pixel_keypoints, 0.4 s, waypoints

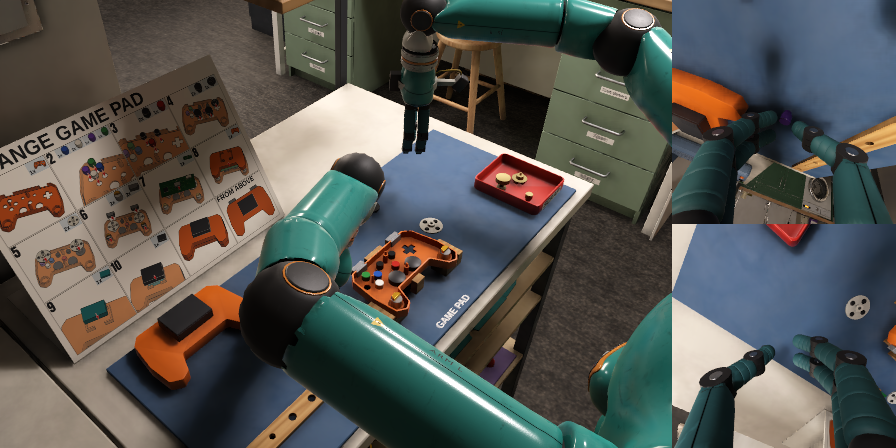R 136 -150 1109, 0 75 66, -2 66 -75, 19, tips 0 -19 146, 12 18 147, -12 17 147. L -66 147 874, -40 87 30, 88 45 -13, 16, tips 0 17 145, 12 -16 146, -12 -16 146. Base. Camera 720, 0 -75 -66

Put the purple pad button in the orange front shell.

R580283500574364502575384498t500500500i500500500m500500500 L486547502463662502443646501t500500500i500501500m500500500 B500500500
